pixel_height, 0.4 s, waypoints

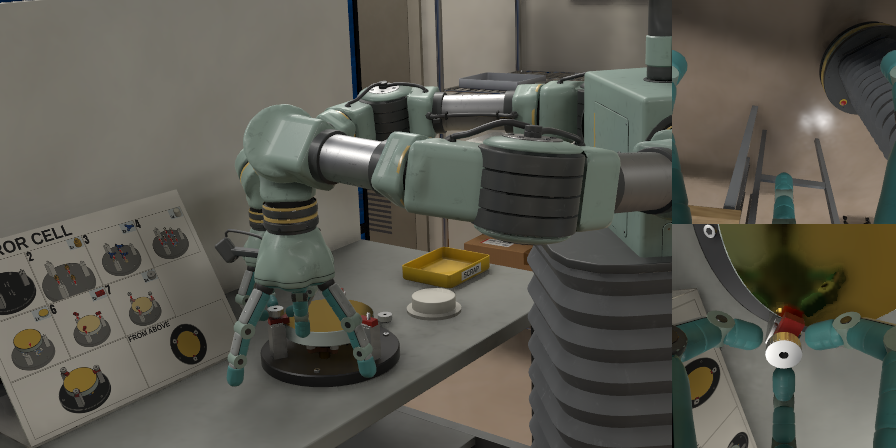R -130 557 1455, 0 100 0, 24 0 -97, 34, tips 0 -25 132, 22 13 132, -22 12 132. L -65 435 1008, 0 100 0, -2 0 100, 142, tips 0 82 147, 71 -41 147, -71 -41 147. Base. Camera 647, -2 27 96, 100 6 0

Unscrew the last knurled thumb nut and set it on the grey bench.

R275314091499606499491t500506500i496498500m504498500 L301353213 B500500500
